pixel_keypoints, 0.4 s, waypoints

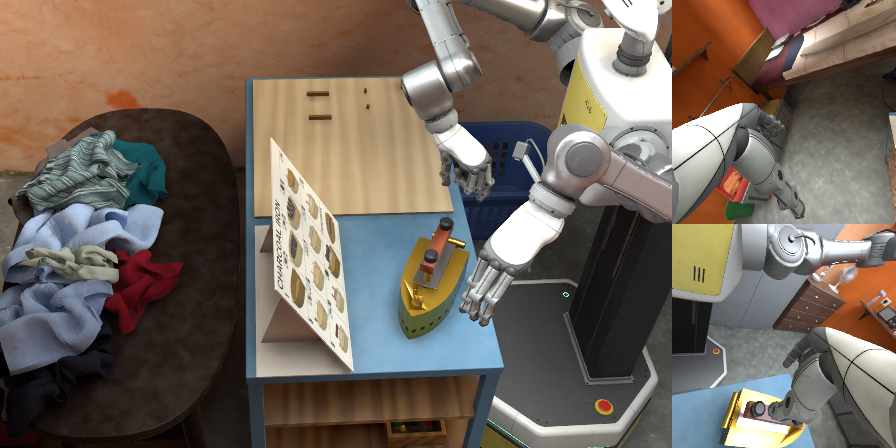R 255 -73 1748, -4 70 71, 80 45 -40, 38, tips 12 13 134, 17 88 135, 6 47 80, -11 44 71. L 238 93 1302, -3 71 71, 72 -48 51, 104, tips 9 10 133, 25 -112 135, 7 -113 135, -11 -113 131. Base. Camera 1446, 3 -71 -71

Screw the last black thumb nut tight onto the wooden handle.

done
